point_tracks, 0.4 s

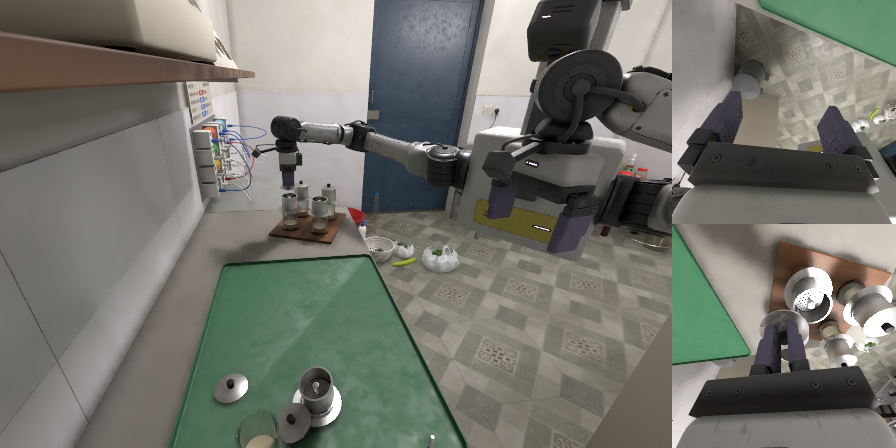R -161 -143 1038, -2 90 43, -16 -42 89, 12. L 266 1 425, -2 90 43, -30 -42 86, 94. Base. Camera 1329, 2 -90 -43
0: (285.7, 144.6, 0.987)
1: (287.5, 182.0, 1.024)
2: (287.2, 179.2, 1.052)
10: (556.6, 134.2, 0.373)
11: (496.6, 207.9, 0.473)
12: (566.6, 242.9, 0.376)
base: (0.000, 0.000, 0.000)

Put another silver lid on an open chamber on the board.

0: (286.4, 146.2, 1.031)
1: (288.0, 181.8, 1.070)
2: (287.8, 179.5, 1.094)
10: (556.5, 134.2, 0.373)
11: (496.6, 208.0, 0.473)
12: (566.6, 242.9, 0.376)
